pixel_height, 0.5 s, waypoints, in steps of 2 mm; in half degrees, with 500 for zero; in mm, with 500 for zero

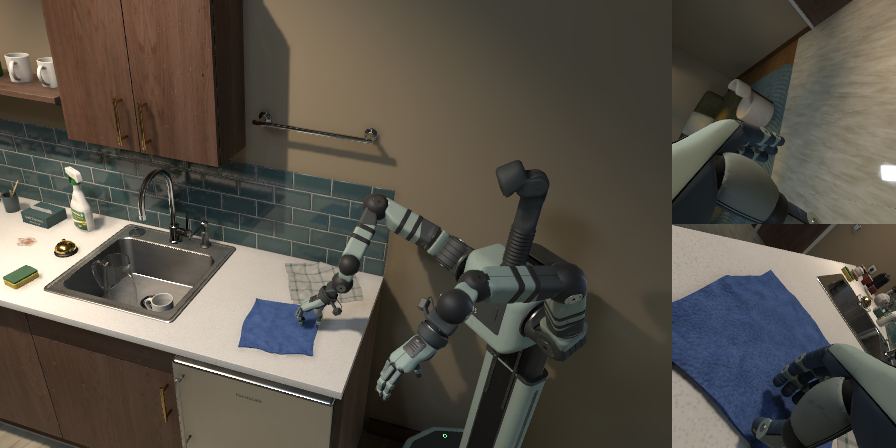R -12 1150 1322, 0 100 -1, -99 0 12, 33, tips 13 17 104, 18 62 105, 3 62 105, -10 63 102. L 188 810 765, 0 100 0, 88 0 48, 81, tips 13 10 103, 18 -89 104, 3 -89 105, -11 -90 102. Camera 2086, 3 50 87, 100 -7 0

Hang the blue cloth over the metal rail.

R309326459t500500500i500500500m500500500r500500500 L399380639500500500500
